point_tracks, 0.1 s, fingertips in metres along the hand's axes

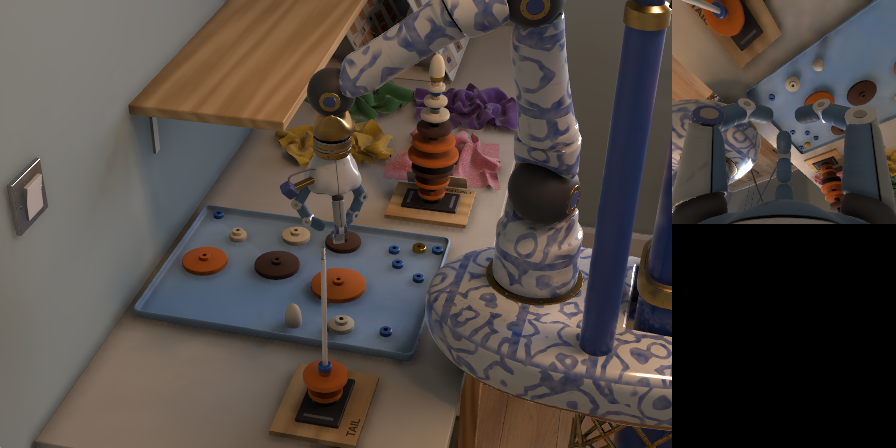R -4 12 1747, 1 84 54, -20 -53 82, 28, tips 0 -22 133, 19 11 133, -19 11 132. Base. Camera 1184, -1 -84 -54
0: (331.6, 166.6, 1.681)
1: (335.3, 238.5, 1.727)
2: (329.4, 222.7, 1.766)
3 thumb: (0.000, -0.022, 0.133)
4 index: (0.019, 0.011, 0.133)
5 middle: (-0.019, 0.011, 0.132)
base: (0.000, 0.000, 0.000)

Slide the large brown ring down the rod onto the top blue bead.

0: (331.4, 168.4, 1.687)
1: (336.5, 239.1, 1.736)
2: (330.8, 222.6, 1.775)
